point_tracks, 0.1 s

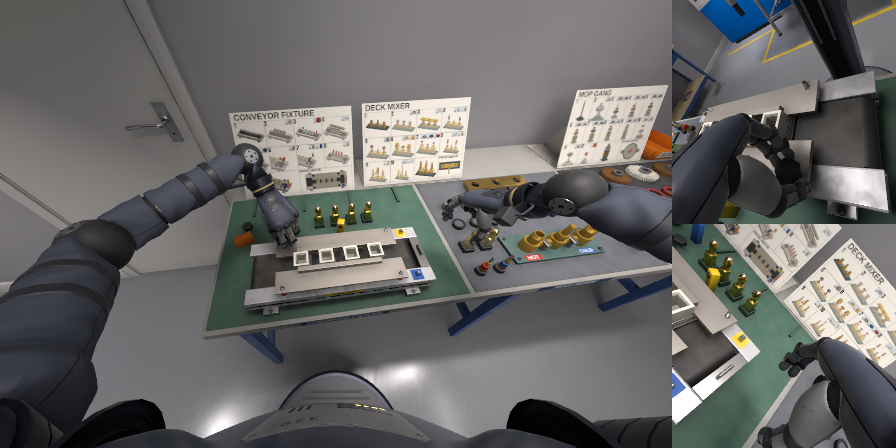R 309 9 554, 0 64 77, -42 -70 58, 68, tips 15 5 124, 23 89 125, 7 88 126, -10 40 66, -21 39 60. L -150 40 621, 0 64 77, -67 -57 48, 27, tips 26 -26 124, 24 -69 125, 4 -66 125, -10 -43 56, -22 -42 51. Base. Head 0 50. Camera 602, 0 -64 -77
0: (484.7, 190.1, 0.462)
1: (473.6, 239.8, 0.529)
2: (447.0, 214.5, 0.580)
3: (0.015, 0.005, 0.124)
4: (0.023, 0.089, 0.125)
5: (0.007, 0.088, 0.126)
6: (-0.010, 0.040, 0.066)
7: (-0.021, 0.039, 0.060)
10: (271.2, 207.4, 0.529)
11: (276.2, 232.5, 0.632)
12: (285.5, 242.6, 0.610)
13: (0.026, -0.026, 0.124)
14: (0.024, -0.069, 0.125)
15: (0.004, -0.066, 0.125)
16: (-0.010, -0.043, 0.056)
17: (-0.022, -0.042, 0.051)
base: (0.000, 0.000, 0.000)
head: (0.000, 0.874)

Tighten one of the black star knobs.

0: (484.5, 190.1, 0.462)
1: (473.4, 239.7, 0.529)
2: (446.9, 214.5, 0.580)
5: (0.006, 0.089, 0.125)
10: (271.0, 207.3, 0.529)
11: (275.2, 231.6, 0.634)
12: (285.9, 243.5, 0.608)
13: (0.023, -0.021, 0.124)
14: (0.024, -0.074, 0.125)
15: (0.004, -0.070, 0.125)
16: (-0.010, -0.042, 0.056)
17: (-0.021, -0.041, 0.051)
